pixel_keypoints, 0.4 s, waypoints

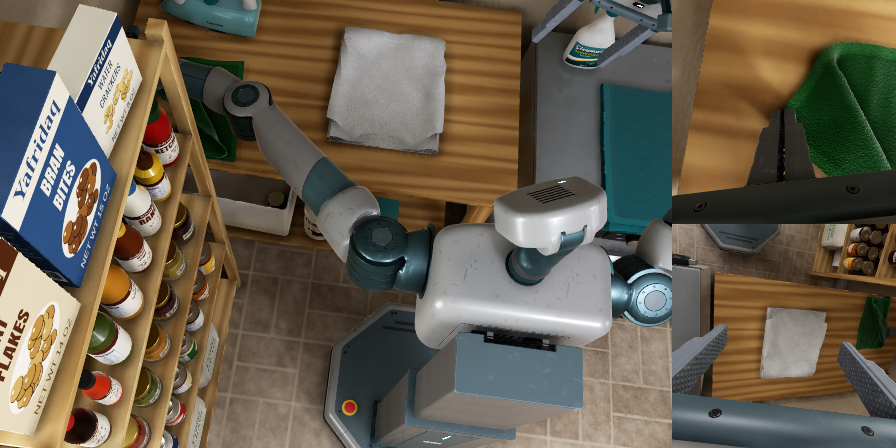R 411 -311 1164, -36 31 88, -93 -24 -29, 128. L -477 -365 1757, -2 1 100, 98 -18 3, 3. Camera 2403, 5 -36 -93

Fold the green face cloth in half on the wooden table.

R784172500 L309259481323278482318280482
